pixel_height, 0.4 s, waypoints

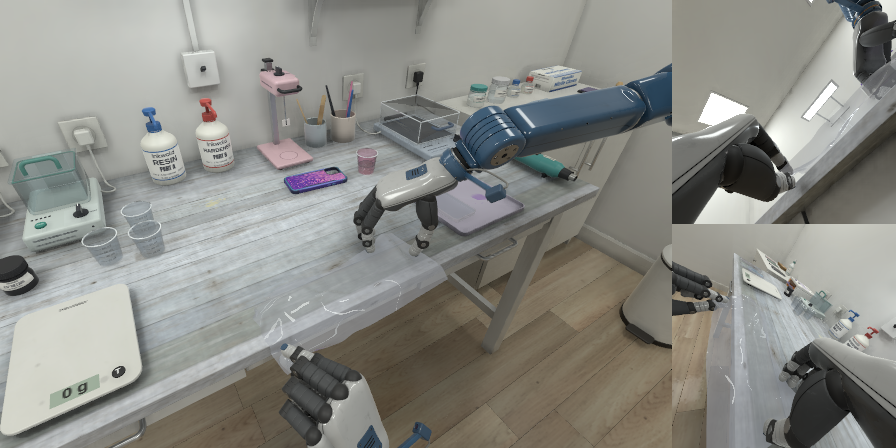R 119 482 563, -8 100 1, -99 -8 10, 70, tips 23 20 177, 30 111 178, 6 111 178, -18 112 173, -39 115 155. L -69 503 317, -77 -1 63, -1 100 1, 0, tips 20 -54 178, 24 -72 178, 9 -63 92, -14 -60 82, -31 -59 74. Camera 507, 0 61 80, 100 0 0

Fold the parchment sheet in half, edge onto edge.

R391244022501504501497t498503501i499500500m500499500r500500500l500500500 L286352003500503500500t502490497i501508497m500501501r499500500l500500500
